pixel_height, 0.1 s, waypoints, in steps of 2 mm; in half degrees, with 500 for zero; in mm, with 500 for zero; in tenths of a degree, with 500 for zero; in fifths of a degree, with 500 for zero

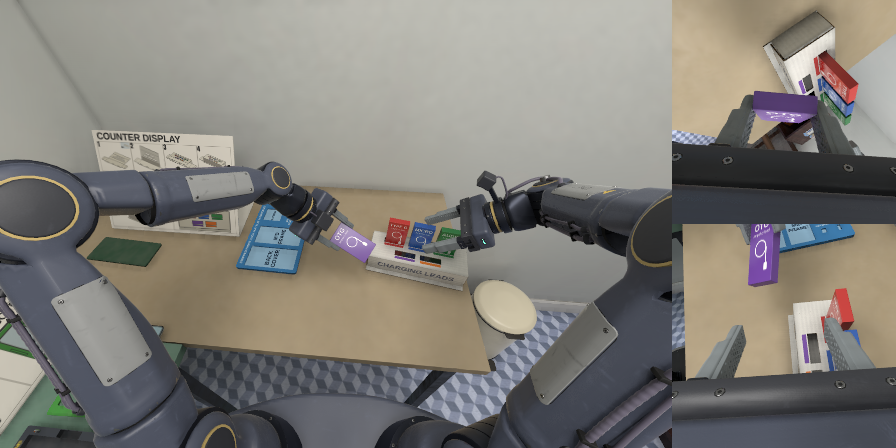R 210 465 402, -76 62 21, 27 0 96, 76. L 12 504 430, 63 77 9, 53 -51 67, 52. Base. Head 2 47. Camera 1467, 0 73 68, 100 0 0

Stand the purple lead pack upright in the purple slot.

R460237498500500501500 L354233482525514513494 B500500500 E503500
